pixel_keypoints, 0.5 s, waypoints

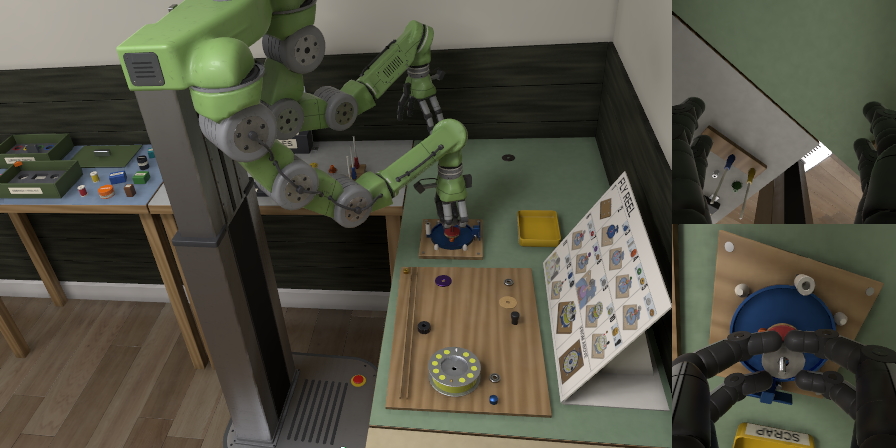R 296 -3 1643, 11 81 58, -13 -57 82, 1, tips 18 -9 131, 18 8 131, -18 16 131, -18 -18 131. L 245 -293 1846, 12 81 58, 54 44 -72, 126, tips 18 74 147, 18 -74 147, -18 -74 147, -18 74 147. Base. Camera 1041, -12 -81 -58

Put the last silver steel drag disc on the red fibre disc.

R612452510613512512612507508t500503498i500493497m500494497r500507497 L581290500 B500500500
